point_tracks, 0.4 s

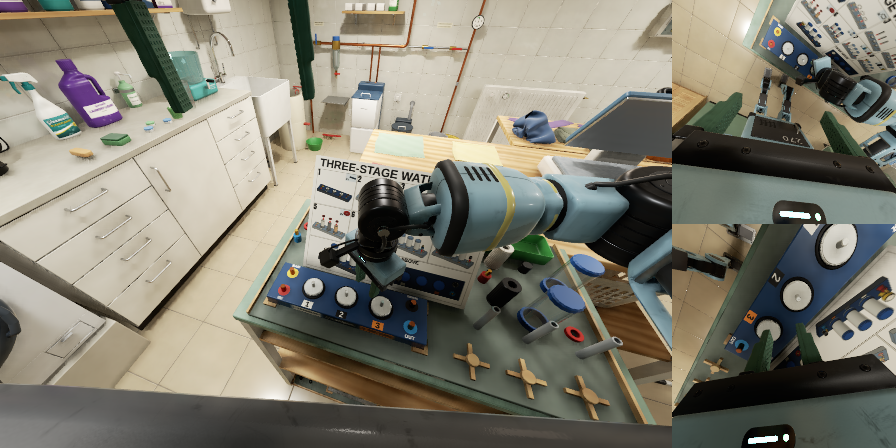R 66 126 473, 0 70 71, -56 -59 58, 33. L -87 -124 207, 8 74 67, 100 -10 -1, 110. Base. Head 3 45. Camera 1394, 0 -71 -71
0: (373.3, 247.2, 0.388)
1: (374.7, 292.5, 0.457)
2: (358.5, 273.7, 0.489)
10: (165.5, -151.8, 0.127)
11: (311.0, 81.8, 0.207)
12: (171.7, 96.3, 0.208)
base: (0.000, 0.000, 0.000)
head: (0.052, 0.784)

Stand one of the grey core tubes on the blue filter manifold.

0: (431.9, 248.6, 0.367)
1: (423.6, 296.4, 0.436)
2: (404.1, 276.0, 0.468)
10: (165.6, -153.1, 0.127)
11: (311.3, 81.5, 0.207)
12: (171.7, 95.9, 0.207)
